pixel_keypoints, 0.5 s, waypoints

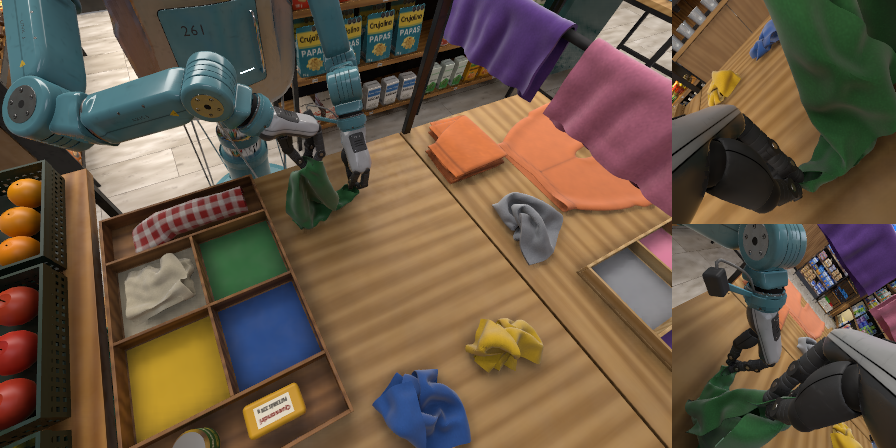R -59 -117 590, 12 60 79, 93 -36 13, 0, tips 15 43 124, 23 50 125, 3 47 124. L 41 -101 750, -4 53 85, -42 -78 47, 0, tips 13 -39 124, 21 -49 125, 5 -49 124. Base. Camera 1379, 4 -53 -85

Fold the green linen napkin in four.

R459374478468446495480440492t504526487i495483492m502493496 L524380504517430504520438504t506473488i497518492m500507496 B500500500
